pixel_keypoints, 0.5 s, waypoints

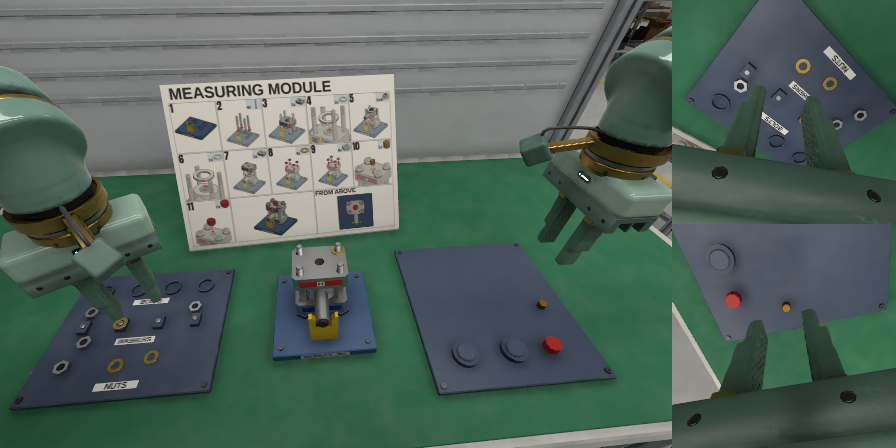R 294 27 408, 0 75 66, -8 -66 74, 30. L -240 89 365, 1 74 67, -82 39 -42, 31. Base. Camera 434, 0 -75 -67

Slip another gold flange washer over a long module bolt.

R773411501732550501708510501 L250581629278682603319652598 B500500500
